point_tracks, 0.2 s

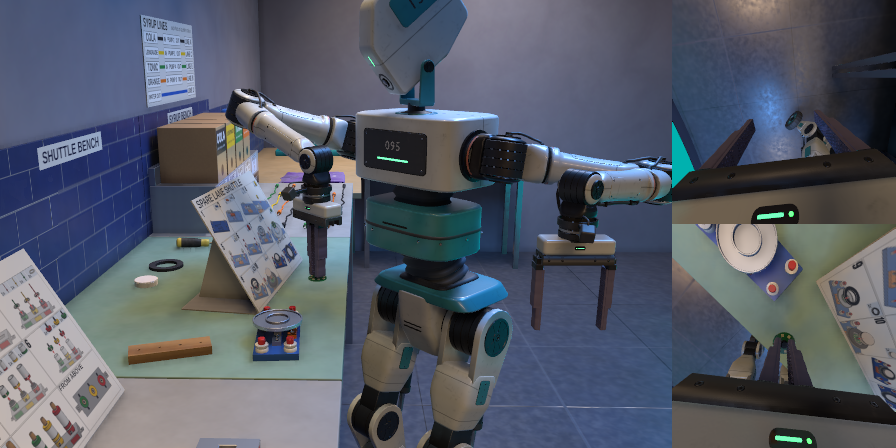R -43 108 1500, 0 97 25, -61 -19 77, 12. L 438 185 1215, 0 97 24, -100 0 1, 111. Base. Camera 565, -1 -97 -24
0: (315.7, 219.2, 1.470)
1: (320.4, 271.0, 1.487)
2: (312.3, 267.6, 1.512)
10: (572.9, 260.2, 1.186)
11: (532.6, 321.2, 1.215)
12: (602.3, 321.2, 1.214)
base: (0.000, 0.000, 0.000)

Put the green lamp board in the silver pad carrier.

0: (310.2, 222.6, 1.447)
1: (313.5, 274.5, 1.469)
2: (308.3, 272.3, 1.484)
